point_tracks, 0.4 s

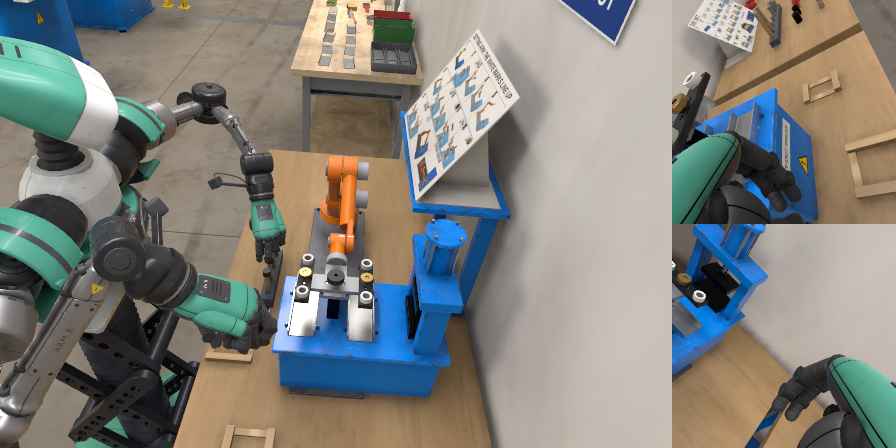R -139 159 624, -5 76 64, 99 -5 14, 37, tips 15 21 124, 24 73 125, 7 73 126, -10 40 66, -21 39 60. L -182 75 1106, -7 76 64, -31 -63 71, 7, tips 15 -36 124, 24 -58 125, 6 -58 125, -10 -40 66, -21 -39 59. Base. Camera 1005, 6 -76 -64
0: (225.5, 277.9, 0.547)
1: (213.5, 339.0, 0.620)
2: (255.5, 335.3, 0.628)
3: (0.015, 0.021, 0.124)
4: (0.024, 0.073, 0.125)
5: (0.007, 0.073, 0.126)
6: (-0.010, 0.040, 0.066)
7: (-0.021, 0.039, 0.060)
10: (259.3, 215.5, 1.029)
11: (260.1, 249.6, 1.116)
12: (262.3, 257.0, 1.096)
13: (0.015, -0.036, 0.124)
14: (0.024, -0.058, 0.125)
15: (0.006, -0.058, 0.125)
16: (-0.010, -0.040, 0.066)
17: (-0.021, -0.039, 0.059)
base: (0.000, 0.000, 0.000)

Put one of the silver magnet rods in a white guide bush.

0: (226.0, 278.8, 0.547)
1: (213.9, 339.8, 0.620)
2: (255.9, 336.1, 0.628)
3: (0.015, 0.020, 0.124)
5: (0.007, 0.074, 0.125)
7: (-0.021, 0.039, 0.059)
10: (263.7, 218.1, 1.079)
11: (263.5, 248.0, 1.173)
12: (267.1, 260.2, 1.140)
13: (0.015, -0.026, 0.125)
14: (0.024, -0.068, 0.126)
15: (0.006, -0.068, 0.126)
